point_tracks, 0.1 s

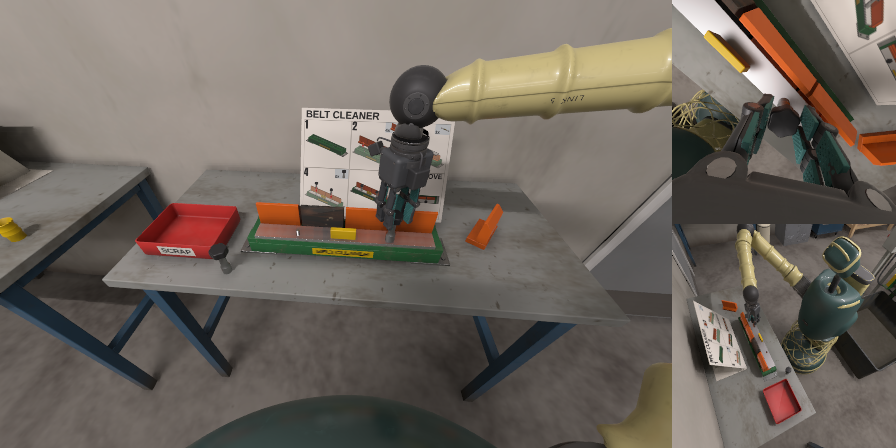R 127 -22 538, 0 74 67, 90 -28 32, 37. Camera 1285, 0 -75 -67
0: (404.0, 162.5, 0.457)
1: (382.5, 216.4, 0.529)
2: (404.6, 209.2, 0.547)

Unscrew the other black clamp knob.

0: (404.5, 162.9, 0.457)
1: (387.9, 218.6, 0.524)
2: (399.7, 207.9, 0.551)
